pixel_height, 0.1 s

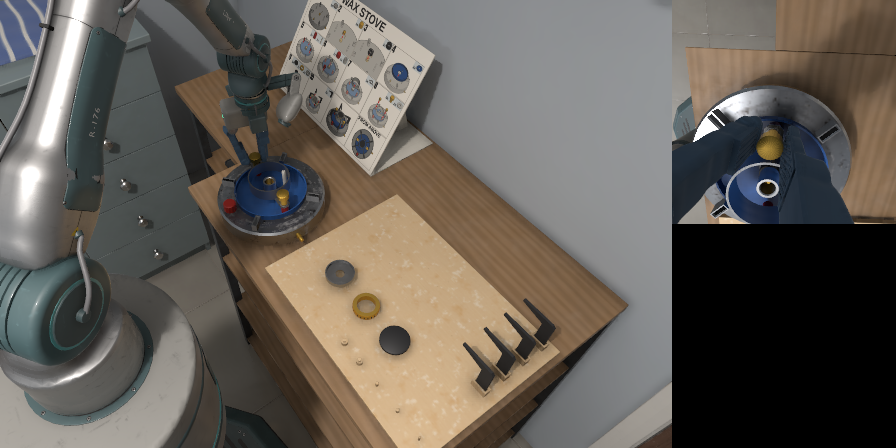R -168 798 821, -1 100 -1, 94 1 35, 23. Camera 893, 0 78 62, 100 1 0

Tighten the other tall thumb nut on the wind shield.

R259156089500500500491
